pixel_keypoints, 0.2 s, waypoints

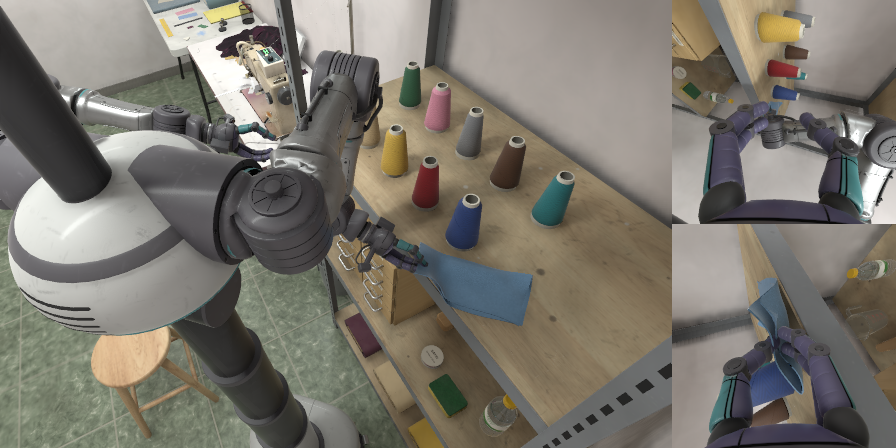R 144 70 691, 85 52 2, -30 46 83, 0, tips 0 -9 97, 8 1 98, -8 2 97. L -124 -146 736, 97 16 18, 24 -63 -74, 25, tips 0 19 96, 8 -18 97, -8 -18 97. Camera 613, -8 -64 -77

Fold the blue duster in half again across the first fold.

R534490447594549468587555468t500534468i500472476m500474479 L366362500434365497431397502i500500500m500500500
